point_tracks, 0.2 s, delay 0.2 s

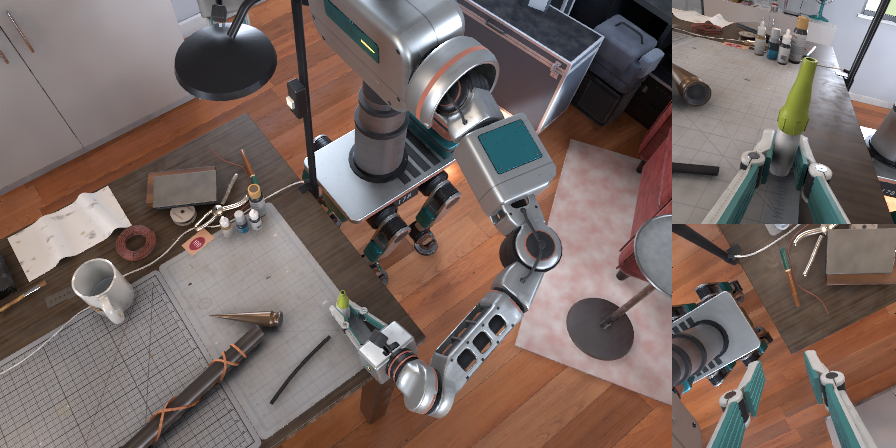R -216 -370 1153, 2 50 87, -95 28 -14, 46. L 15 181 1143, -58 -45 68, 78 -55 30, 20. Camera 1107, -2 -49 -87
0: (223.1, 2.9, 1.049)
1: (249.2, 47.0, 1.158)
2: (219.2, 54.2, 1.149)
10: (377.8, 342.2, 1.061)
11: (349.5, 302.6, 1.149)
12: (334.7, 313.9, 1.137)

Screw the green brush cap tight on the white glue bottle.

0: (223.1, 3.0, 1.049)
1: (249.2, 47.0, 1.158)
2: (219.2, 54.2, 1.149)
10: (377.8, 342.3, 1.061)
11: (355.5, 298.1, 1.154)
12: (328.6, 318.8, 1.132)
